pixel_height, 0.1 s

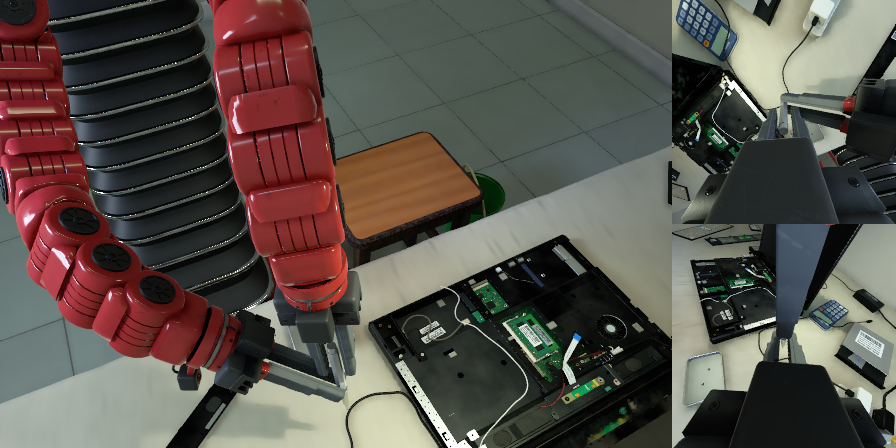R -8 644 311, 86 50 -11, -8 -8 -99, 11. L -4 602 316, 14 99 -9, -99 15 8, 20. Camera 763, -1 75 66, 100 1 0

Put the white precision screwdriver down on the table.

R333383119500500500489 L351341161499496498494
